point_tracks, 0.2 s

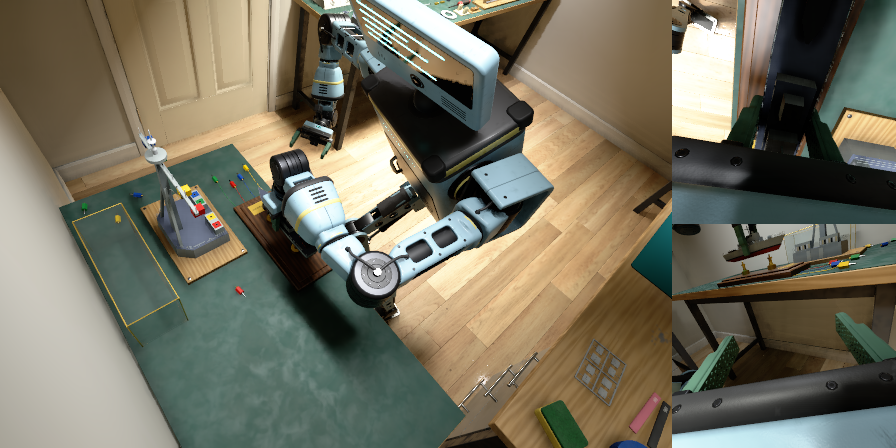R -102 -267 1314, -32 73 -60, -93 -36 6, 108. L -138 -6 984, -17 58 80, -76 44 -48, 45. Base. Camera 889, 17 -58 -80
0: (318.0, 129.0, 1.386)
1: (323.0, 154.5, 1.310)
2: (289.8, 142.1, 1.318)
10: (286.2, 191.8, 0.888)
11: (273.3, 226.0, 0.969)
12: (293.4, 215.4, 1.000)
base: (0.000, 0.000, 0.000)

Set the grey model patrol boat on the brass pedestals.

10: (286.2, 192.6, 0.890)
11: (274.2, 226.3, 0.972)
12: (292.5, 216.6, 1.000)
